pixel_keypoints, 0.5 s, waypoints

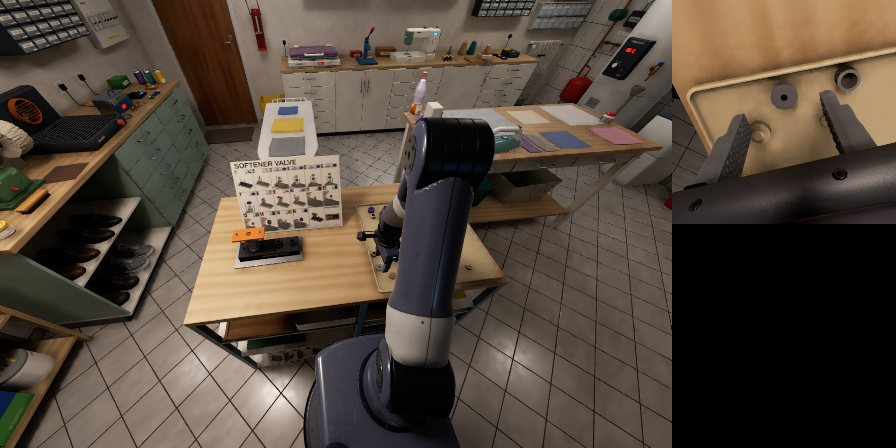R 164 134 807, 0 67 75, -22 -73 65, 62. Base. Head -8 49. Camera 754, 0 -66 -75

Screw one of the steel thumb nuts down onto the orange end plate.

R548535542545572549539553527 B500500500 E499500
